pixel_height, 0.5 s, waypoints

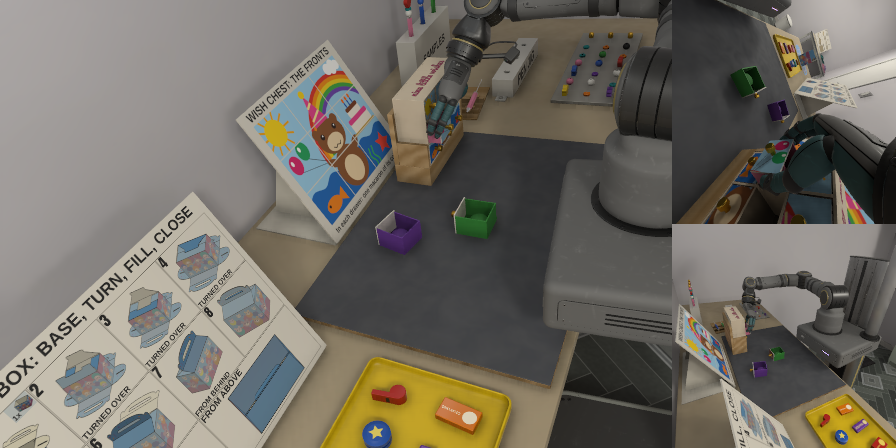R 91 552 968, -34 93 15, -45 -2 -89, 48, tips 13 10 105, 17 70 105, 4 70 105. Base. Camera 677, -12 61 79, 98 19 0

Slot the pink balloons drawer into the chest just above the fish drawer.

R441123125500500500508t500494500i500505500m500505500
